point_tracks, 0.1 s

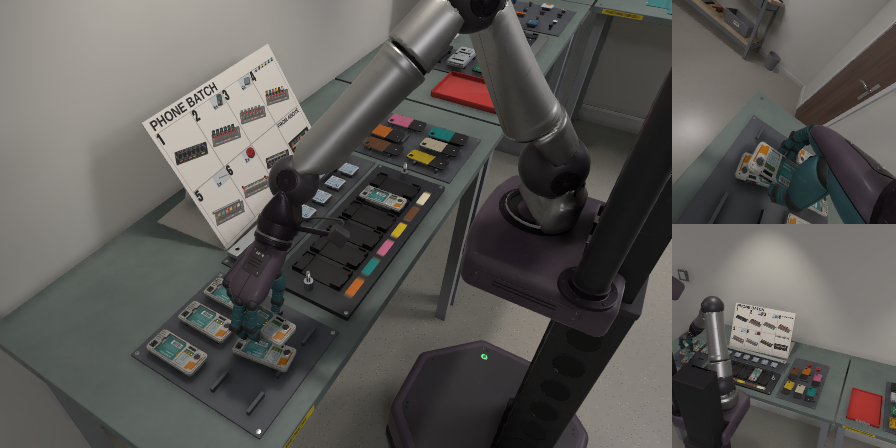R -117 157 816, -1 75 67, -56 54 -62, 40, tips 15 18 124, 24 73 126, 6 73 125, -10 43 56, -22 42 51. Camera 737, 0 -75 -67
0: (255.8, 269.3, 0.736)
1: (274.5, 308.3, 0.834)
2: (250.3, 332.8, 0.797)
3: (0.015, 0.018, 0.124)
4: (0.024, 0.073, 0.126)
5: (0.006, 0.073, 0.125)
6: (-0.010, 0.043, 0.056)
7: (-0.022, 0.042, 0.051)

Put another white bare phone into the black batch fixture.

0: (277.6, 243.8, 0.776)
1: (291.1, 286.4, 0.870)
2: (274.5, 303.5, 0.842)
3: (0.017, 0.039, 0.120)
4: (0.023, 0.061, 0.123)
5: (0.005, 0.064, 0.123)
6: (-0.010, 0.042, 0.057)
